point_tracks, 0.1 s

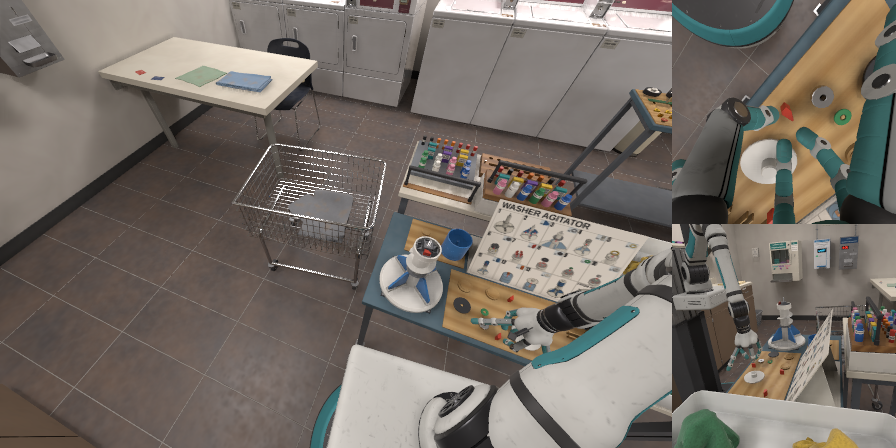R 534 342 826, -15 57 81, 55 -63 54, 28, tips 0 -22 146, 113 -37 129, 13 18 147, -13 18 146, -112 -37 129. Base. Camera 1645, 0 -62 -79
0: (536.8, 323.0, 0.729)
1: (505.7, 340.0, 0.813)
2: (508.9, 326.8, 0.839)
3: (0.000, -0.022, 0.146)
4: (0.113, -0.037, 0.129)
5: (0.013, 0.018, 0.147)
6: (-0.013, 0.018, 0.146)
7: (-0.112, -0.037, 0.129)
base: (0.000, 0.000, 0.000)

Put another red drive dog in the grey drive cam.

0: (535.1, 323.3, 0.733)
1: (504.4, 340.3, 0.817)
2: (507.4, 327.0, 0.844)
5: (0.013, 0.017, 0.147)
6: (-0.012, 0.018, 0.146)
7: (-0.113, -0.037, 0.129)
